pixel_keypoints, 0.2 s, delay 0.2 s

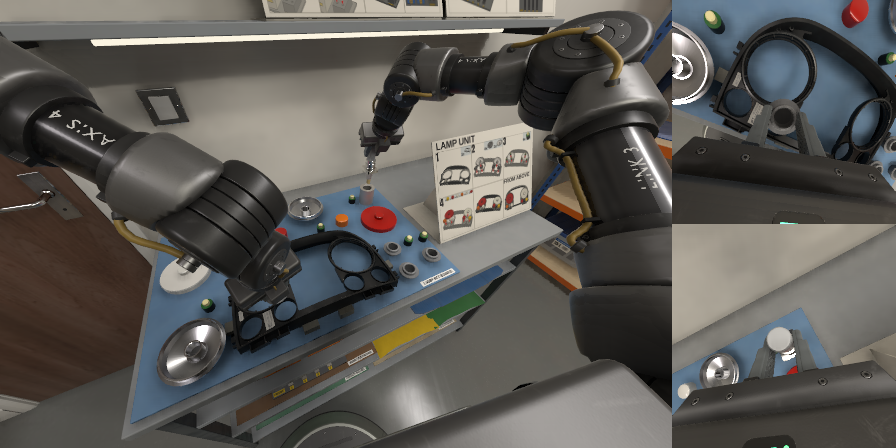R 113 -228 706, -10 19 98, 99 -10 12, 25. L -125 131 453, -11 48 87, 77 -52 38, 34. Base. Head -14 43. Camera 518, 0 -73 -68

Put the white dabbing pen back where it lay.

R546358499531392501537391497 L433588496447604483439614511 B500500500 E500499
